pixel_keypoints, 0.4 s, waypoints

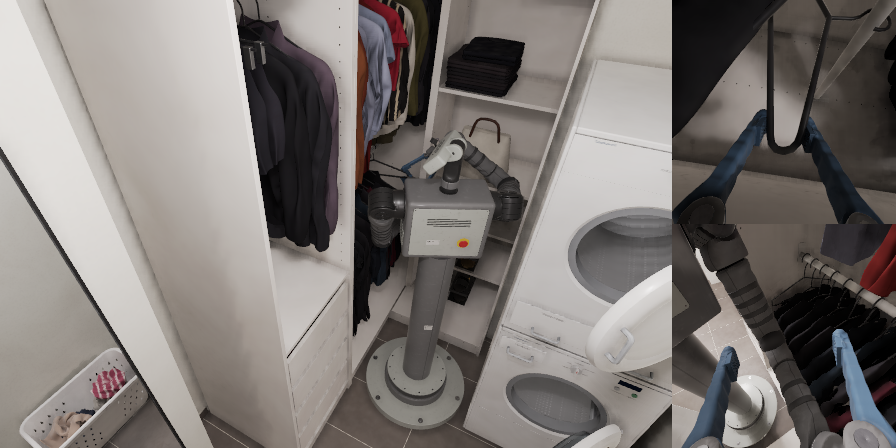R 361 -219 1973, -74 67 -2, -57 -61 55, 124. L 381 -280 2401, -17 -59 79, -1 -80 -60, 40. Camera 2230, -1 -77 -63

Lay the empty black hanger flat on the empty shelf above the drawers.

R596402500 L573436494567415498566425493
